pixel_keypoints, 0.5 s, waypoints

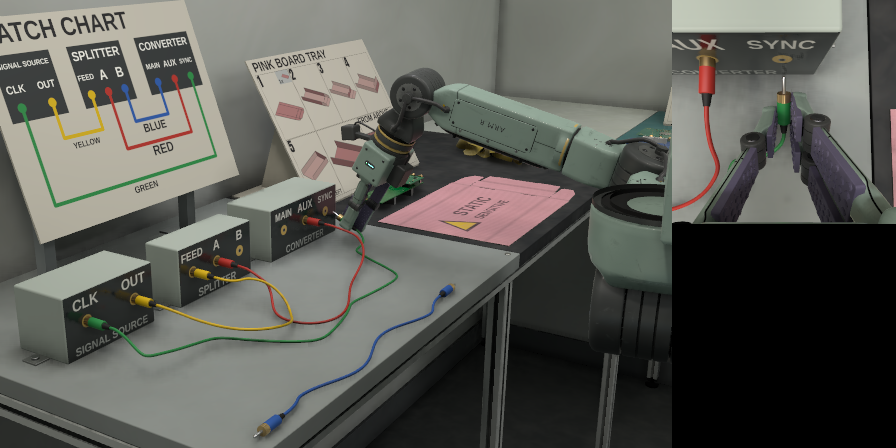R 27 -9 1490, -40 77 50, 53 -25 81, 11. Camera 489, 0 -95 -31

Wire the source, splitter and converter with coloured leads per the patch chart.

R523376510508482503514477497
